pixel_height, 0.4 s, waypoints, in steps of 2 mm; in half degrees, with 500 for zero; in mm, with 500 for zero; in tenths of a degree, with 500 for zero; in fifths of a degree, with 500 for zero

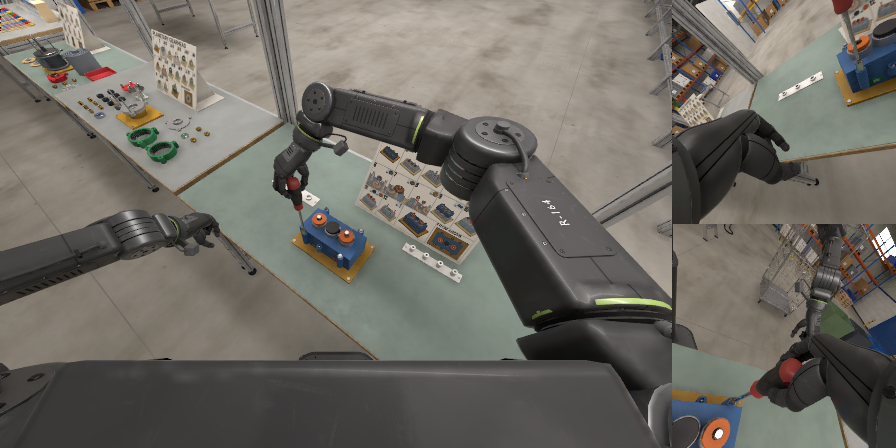R -99 408 374, 0 100 0, -87 0 -50, 24, tips 13 22 104, 20 59 105, 5 58 105, -9 33 53, -18 33 48. L -321 511 296, 0 100 0, -17 0 -99, 10, tips 13 -24 105, 13 -56 106, 5 -37 62, -9 -34 55, -18 -33 50. Base. Head 0 56. Camera 1554, 0 83 56, 100 0 0

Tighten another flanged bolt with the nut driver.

R293187576500500500485t502521493i499488497m500489496r500500498l500500497 L213238521500500500499t500500500i500500500m500501499r500500500l500500500 B500500500 E499500
